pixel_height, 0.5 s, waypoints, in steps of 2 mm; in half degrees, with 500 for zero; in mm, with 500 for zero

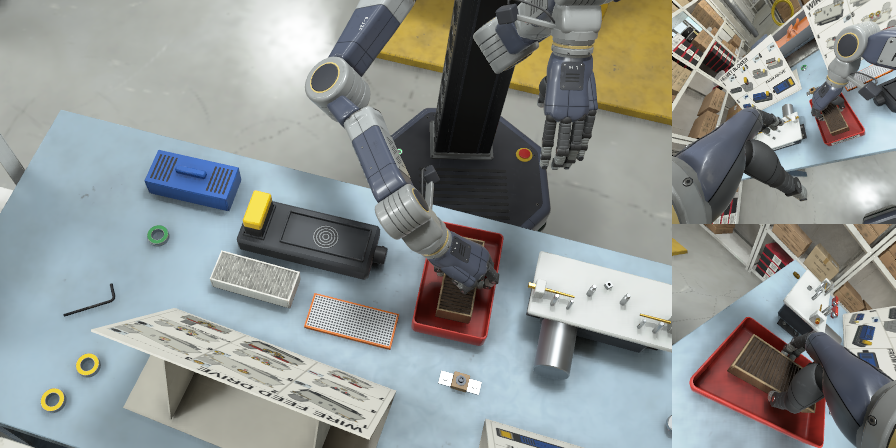R 207 1261 581, 0 100 0, 97 0 -24, 55, tips 15 14 124, 24 83 125, 6 83 125, -10 43 56, -22 42 51. L 322 1024 722, 0 100 0, 4 0 100, 96, tips 15 12 123, 21 -106 124, 4 -106 125, -13 -107 122, -28 -104 102. Camera 2165, -1 88 48, 100 1 0

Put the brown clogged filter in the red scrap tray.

R458276448500500500486t502524496i498487499m499487498r500499500l500500500 L545130570
